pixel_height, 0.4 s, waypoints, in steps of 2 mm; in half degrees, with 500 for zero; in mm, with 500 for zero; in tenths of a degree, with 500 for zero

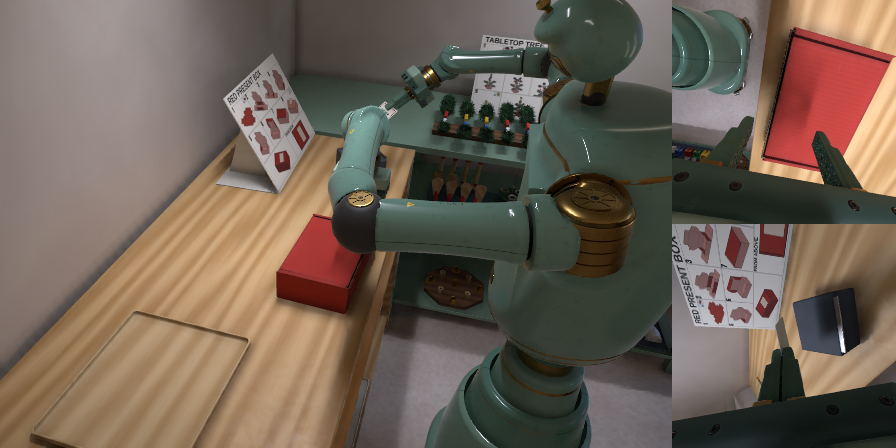R 188 584 1465, -77 61 -18, 56 79 25, 0. L 81 630 947, 1 100 0, -96 1 28, 70. Base. Camera 1597, 3 56 83, 100 -5 0

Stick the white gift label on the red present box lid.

R388108506499501500501 L354218484500507501500 B500500500
